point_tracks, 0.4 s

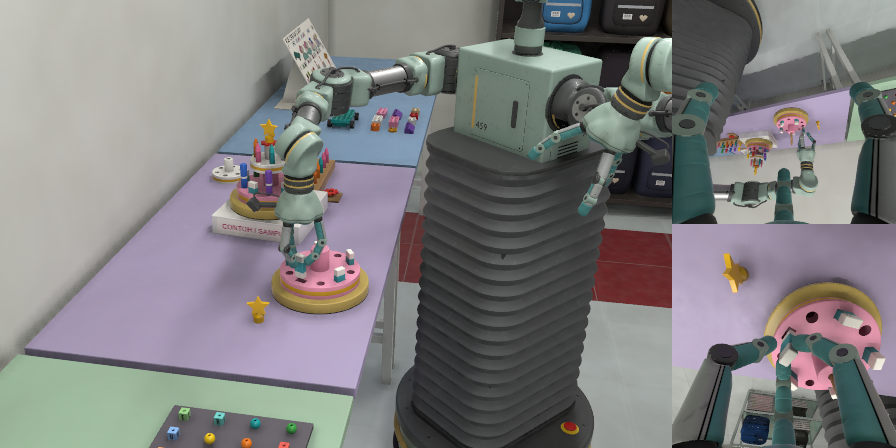R -76 69 1548, -2 92 39, 53 -32 78, 21, tips 0 -18 147, 17 9 147, -16 8 146. L 413 -76 1315, -37 72 58, -4 61 -79, 142, tips 0 82 147, 71 -41 147, -71 -41 147. Base. Camera 831, 1 -90 -43
0: (297.8, 202.2, 1.501)
1: (291.9, 260.6, 1.533)
2: (303.3, 253.5, 1.564)
3: (0.000, -0.018, 0.147)
4: (0.017, 0.009, 0.147)
5: (-0.016, 0.008, 0.146)
10: (614.2, 123.3, 1.245)
11: (583.8, 206.7, 1.251)
12: (564.5, 153.6, 1.379)
13: (0.000, 0.082, 0.147)
14: (0.071, -0.041, 0.147)
15: (-0.071, -0.041, 0.147)
base: (0.000, 0.000, 0.000)

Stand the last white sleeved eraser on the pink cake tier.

0: (298.5, 210.2, 1.513)
1: (294.6, 267.3, 1.546)
2: (301.5, 263.0, 1.567)
4: (0.002, 0.007, 0.141)
5: (-0.004, 0.007, 0.141)
10: (614.0, 123.1, 1.246)
11: (583.6, 206.4, 1.251)
12: (564.4, 153.4, 1.379)
